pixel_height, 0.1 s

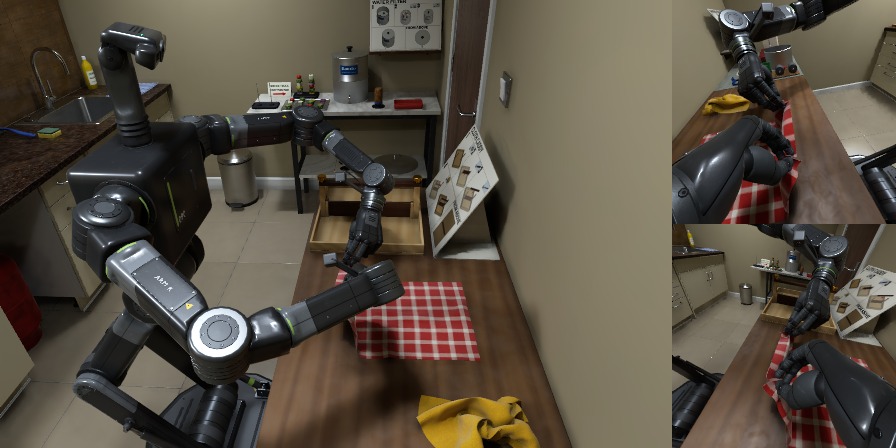R -12 703 792, -44 88 18, 25 -7 97, 0, tips 16 44 122, 23 59 124, 6 56 124, -10 43 55, -22 42 50. L -1 706 946, -45 88 -12, -12 7 99, 0, tips 16 -42 123, 24 -55 125, 7 -54 124, -10 -43 56, -22 -42 50. Base. Camera 833, -2 54 84, 100 4 0

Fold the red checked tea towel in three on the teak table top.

R340297128500500500500t501508497i499494498m500496498r499500500l500500500 L344258125500500500500t500488495i497507497m500506497r500500500l501501501 B506500500
